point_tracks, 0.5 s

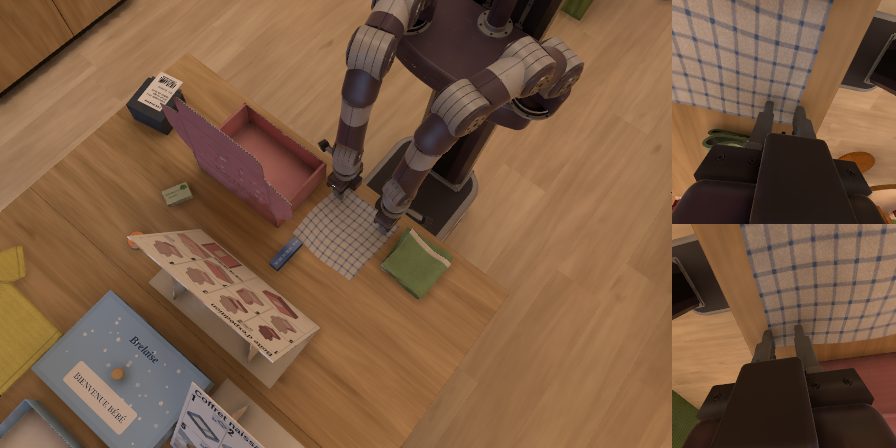R 21 -95 1476, -3 36 93, -63 71 -30, 30. L 142 2 1443, -3 36 93, 63 -72 30, 30. Base. Camera 1355, 4 -37 -93
0: (344.6, 169.6, 1.364)
1: (348.0, 182.8, 1.483)
2: (336.7, 195.3, 1.468)
10: (392.8, 206.5, 1.331)
11: (392.3, 217.2, 1.450)
12: (381.4, 230.4, 1.435)
base: (0.000, 0.000, 0.000)

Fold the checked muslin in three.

0: (344.7, 170.3, 1.370)
1: (348.0, 183.5, 1.489)
2: (336.8, 196.0, 1.474)
10: (392.9, 207.4, 1.338)
11: (392.2, 218.1, 1.457)
12: (381.3, 231.1, 1.442)
